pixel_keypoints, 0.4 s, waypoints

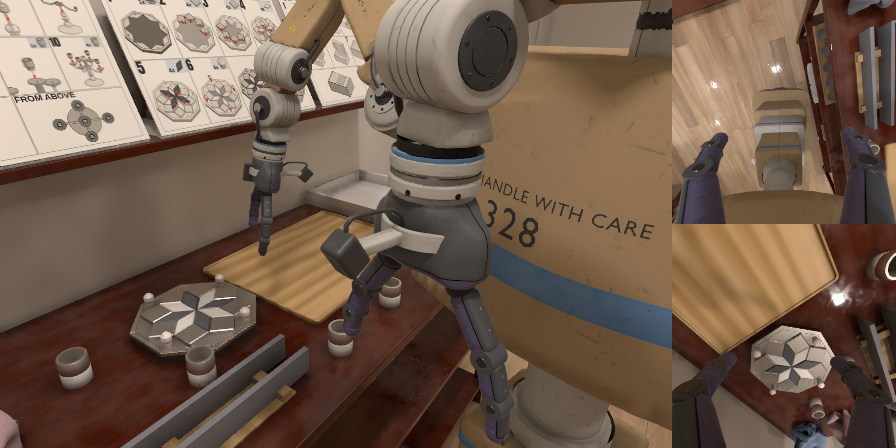R -149 17 843, -19 92 34, 31 38 -87, 109, tips 0 -64 146, 0 62 146. L 63 113 354, -1 92 40, -64 -31 70, 126, tips 0 75 146, 0 -74 147. Base. Camera 1276, 1 -92 -40

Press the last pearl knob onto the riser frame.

done
